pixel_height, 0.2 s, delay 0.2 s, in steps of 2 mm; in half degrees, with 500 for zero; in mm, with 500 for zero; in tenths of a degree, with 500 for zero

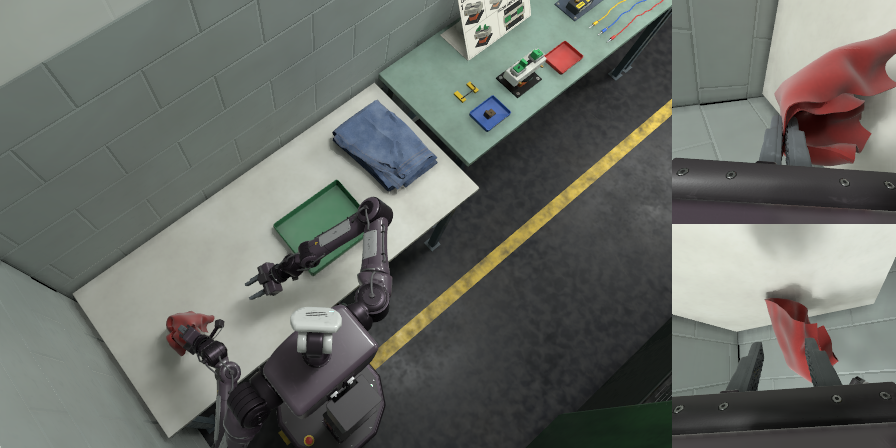R -290 1997 513, -77 57 -29, 34 -2 -94, 44. L -509 1945 360, -67 57 48, 46 82 -34, 4. Base. Camera 2206, 1 93 36, 100 -1 0

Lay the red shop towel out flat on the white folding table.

R254286107498499511500 L183318147503508502501 B500500500
